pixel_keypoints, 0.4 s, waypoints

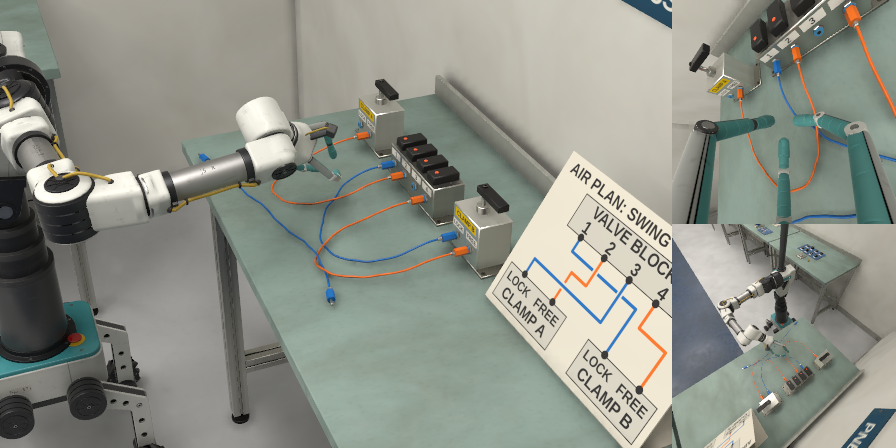R -14 -119 1934, 39 19 90, -32 94 -6, 28, tips 0 -20 199, 17 10 200, -18 10 200. Base. Camera 1947, -1 -83 -56

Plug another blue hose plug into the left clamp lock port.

R434380524437376529437414528t500500500i500500500m501500500 B500500500
